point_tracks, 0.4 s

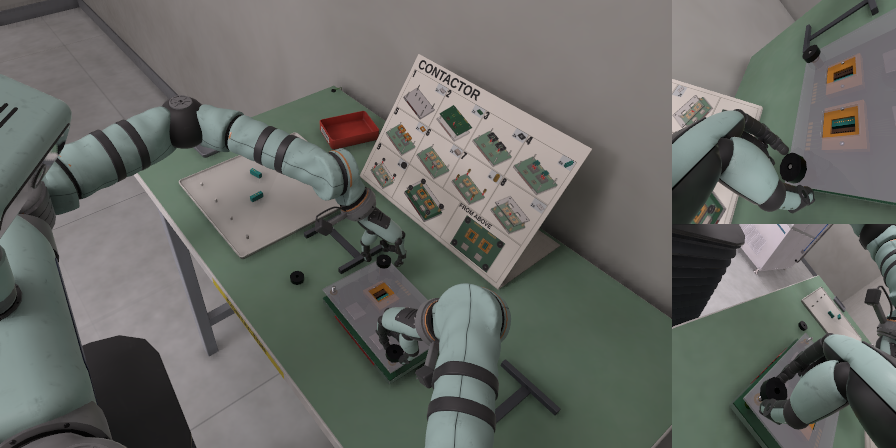R 91 196 802, 0 71 70, -68 -51 52, 11, tips 13 23 104, 13 56 106, 6 38 53. L 88 66 971, 0 71 71, -97 -16 17, 27, tips 13 -12 105, 12 -66 106, 6 -36 62. Base. Camera 1647, 0 -71 -70
0: (401.3, 302.8, 0.718)
1: (401.8, 356.7, 0.794)
2: (386.6, 343.7, 0.810)
3: (0.013, 0.023, 0.104)
4: (0.013, 0.056, 0.106)
5: (0.006, 0.038, 0.053)
10: (386.5, 211.9, 0.886)
11: (369.9, 256.3, 0.975)
12: (394.9, 260.8, 0.967)
13: (0.013, -0.012, 0.105)
14: (0.012, -0.066, 0.106)
15: (0.006, -0.036, 0.062)
base: (0.000, 0.000, 0.000)

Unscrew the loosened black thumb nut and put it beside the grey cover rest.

0: (404.9, 320.7, 0.701)
1: (400.7, 372.5, 0.778)
2: (393.6, 361.9, 0.791)
3: (0.016, 0.037, 0.100)
4: (0.015, 0.040, 0.101)
5: (0.006, 0.037, 0.054)
10: (386.6, 212.1, 0.886)
11: (369.8, 256.4, 0.974)
12: (395.1, 260.9, 0.966)
